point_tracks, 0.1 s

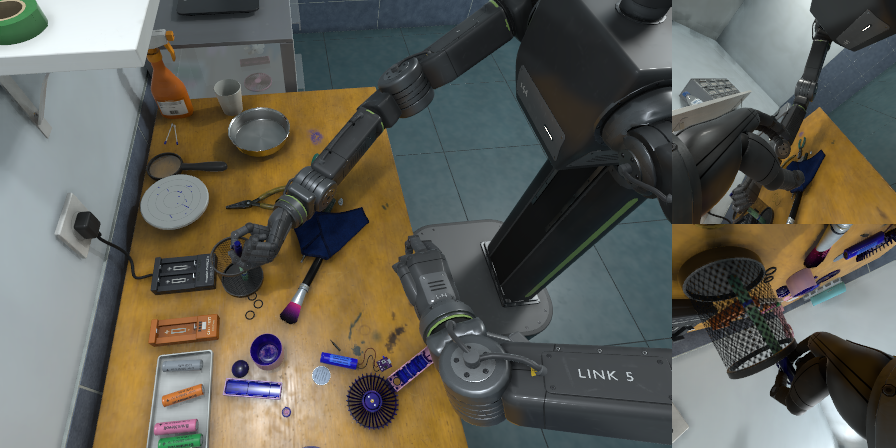R -184 44 664, -91 10 -41, 23 93 -29, 0, tips 17 33 88, 17 45 94, 5 37 53, -9 36 47, -18 35 43. L 120 68 572, -11 5 99, 17 99 -3, 44, tips 13 -11 104, 20 -68 105, 6 -68 105, -9 -34 55, -18 -33 50. Camera 721, 1 -54 -84
0: (294.2, 240.5, 0.714)
1: (226.4, 243.3, 0.667)
2: (228.2, 254.4, 0.662)
3: (0.017, 0.033, 0.088)
4: (0.017, 0.045, 0.094)
5: (0.005, 0.037, 0.053)
6: (-0.009, 0.036, 0.047)
7: (-0.018, 0.035, 0.043)
10: (449.4, 276.6, 0.453)
11: (420.7, 290.9, 0.571)
12: (413.2, 247.6, 0.573)
13: (0.013, -0.011, 0.104)
14: (0.020, -0.068, 0.105)
15: (0.006, -0.068, 0.105)
16: (-0.009, -0.034, 0.055)
17: (-0.018, -0.033, 0.050)

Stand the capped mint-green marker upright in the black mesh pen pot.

0: (294.2, 240.5, 0.714)
1: (226.5, 243.3, 0.667)
2: (228.3, 254.4, 0.662)
3: (0.017, 0.030, 0.088)
4: (0.017, 0.048, 0.093)
6: (-0.009, 0.036, 0.046)
10: (449.2, 276.7, 0.453)
11: (420.6, 291.0, 0.571)
12: (413.1, 247.6, 0.573)
13: (0.013, -0.010, 0.104)
15: (0.005, -0.068, 0.105)
17: (-0.018, -0.033, 0.049)
